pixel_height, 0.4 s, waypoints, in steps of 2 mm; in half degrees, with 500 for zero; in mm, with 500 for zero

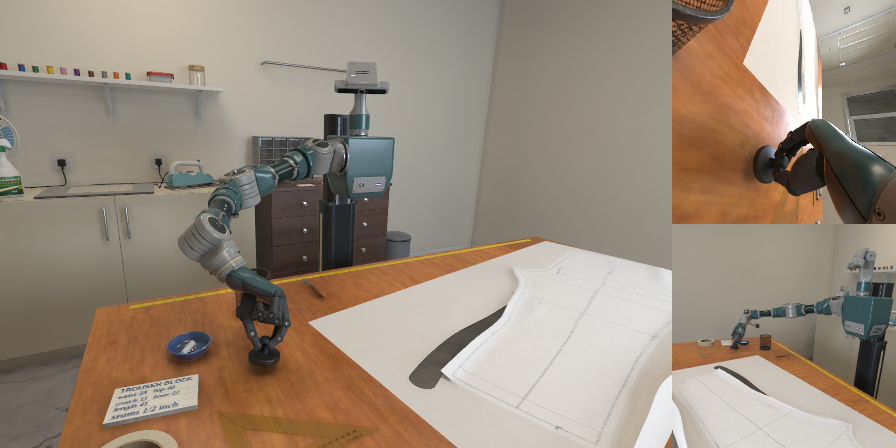R -119 370 574, 11 86 -50, 98 0 22, 8, tips 16 34 124, 23 58 125, 7 57 125, -10 40 63, -21 39 56. Camera 1182, 1 25 97, 100 -3 0

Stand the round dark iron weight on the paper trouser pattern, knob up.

R264332415500500500492t500506498i499495498m500496498r500501495l500500496
